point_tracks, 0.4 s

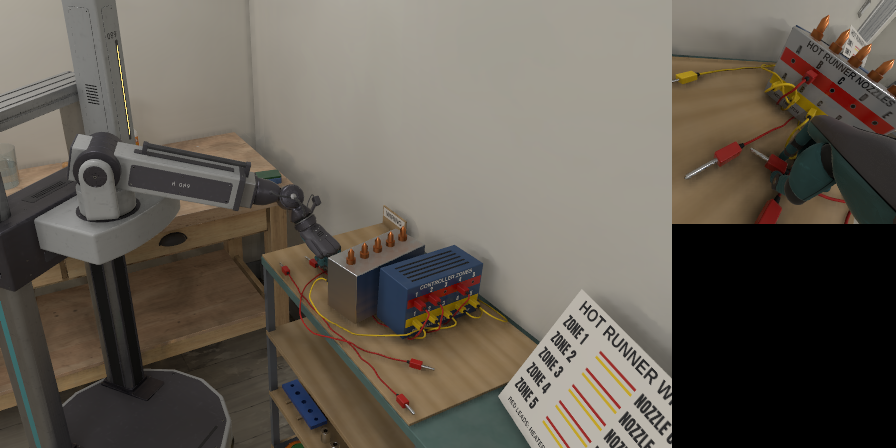R -17 120 1877, 7 81 58, 76 34 -55, 3, tips 15 34 122, 15 67 123, 6 37 87, -8 32 78, -18 32 70. Base. Camera 1884, 1 -88 -48
0: (325.6, 231.4, 1.807)
1: (325.7, 264.1, 1.884)
2: (331.9, 267.1, 1.871)
3: (0.015, 0.034, 0.122)
4: (0.015, 0.067, 0.123)
5: (0.006, 0.037, 0.087)
6: (-0.008, 0.032, 0.078)
7: (-0.018, 0.032, 0.070)
base: (0.000, 0.000, 0.000)

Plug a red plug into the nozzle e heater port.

0: (325.6, 231.3, 1.807)
1: (326.1, 264.2, 1.883)
2: (331.6, 266.9, 1.871)
3: (0.015, 0.040, 0.122)
4: (0.015, 0.069, 0.123)
